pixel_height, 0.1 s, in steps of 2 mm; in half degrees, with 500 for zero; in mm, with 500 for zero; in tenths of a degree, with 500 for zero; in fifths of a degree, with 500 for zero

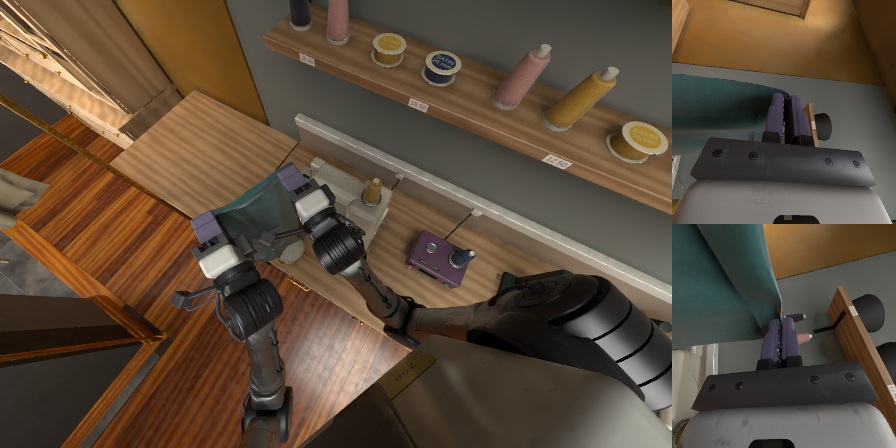R -92 375 248, -56 -12 82, 7 -99 -10, 3. L -232 374 148, -56 -13 82, 8 -99 -11, 7. Base. Head -34 69. Camera 1012, 0 93 36, 100 0 0

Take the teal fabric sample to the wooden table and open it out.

R288175319500500500502 L206221319500500500498 B505501515
